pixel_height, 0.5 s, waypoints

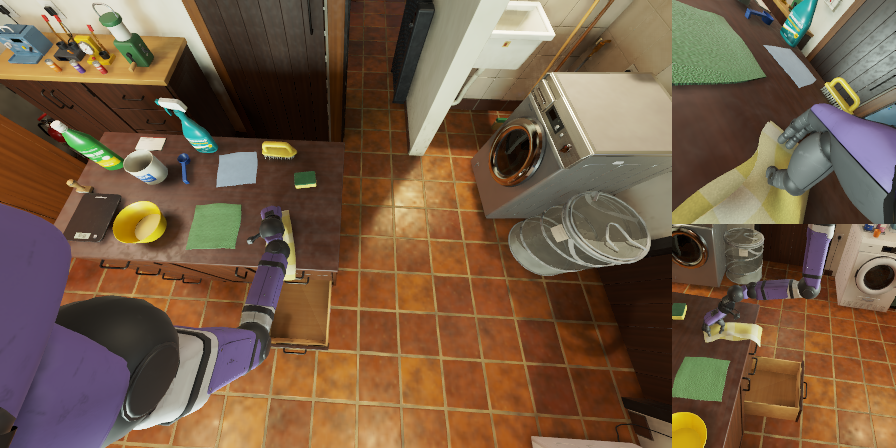R -262 870 340, 0 100 1, -41 -1 91, 37, tips 16 20 122, 21 71 123, 4 72 122, -12 67 120, -28 69 108. Base. Camera 1476, 0 93 36, 100 0 0

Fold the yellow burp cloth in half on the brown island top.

R270228605501453501498t499501500i500499500m500499500r500499500l500499500 B500500500
